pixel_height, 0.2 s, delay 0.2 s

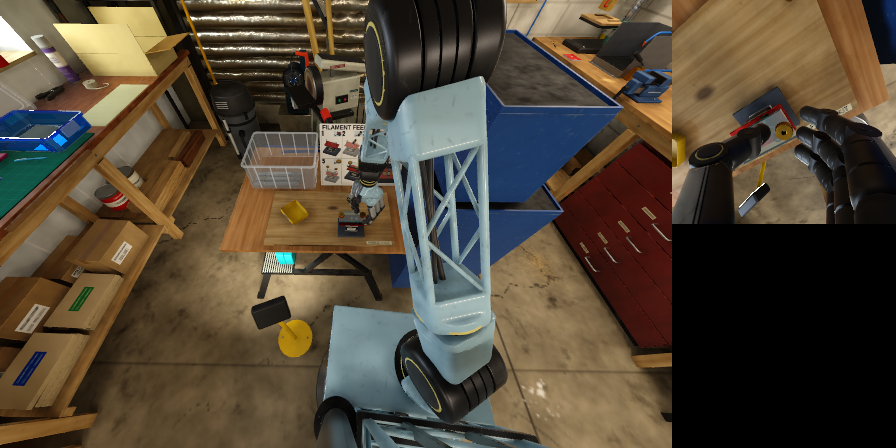R 114 739 574, 0 100 0, 82 0 -58, 34, tips 0 -30 176, 30 28 178, 0 27 178, -30 27 178. Camera 870, 0 82 57, 100 0 0

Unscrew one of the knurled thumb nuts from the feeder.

R362212130500504500473t500508500i500492500m500492500r500493500
